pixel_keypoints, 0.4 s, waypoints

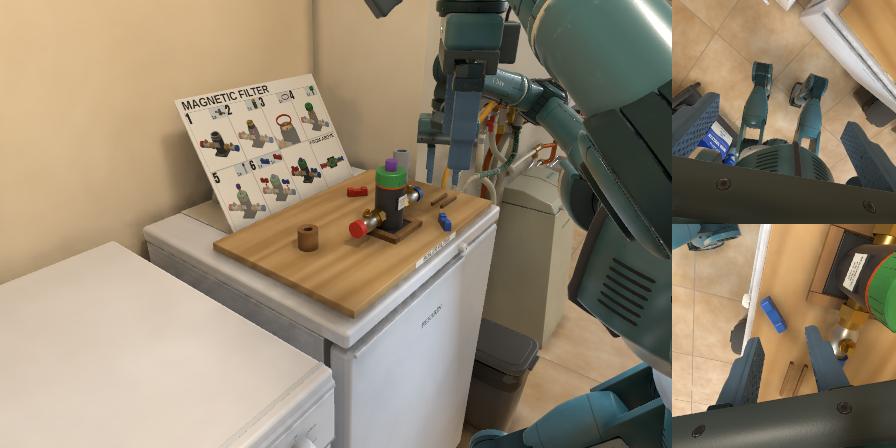R 212 -93 943, 0 89 45, -98 -9 17, 38. L 125 -90 496, 0 89 45, 16 -45 88, 110. Base. Camera 474, 0 -89 -45

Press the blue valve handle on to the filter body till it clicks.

R618382532625466538598468522 L632184500 B500500500
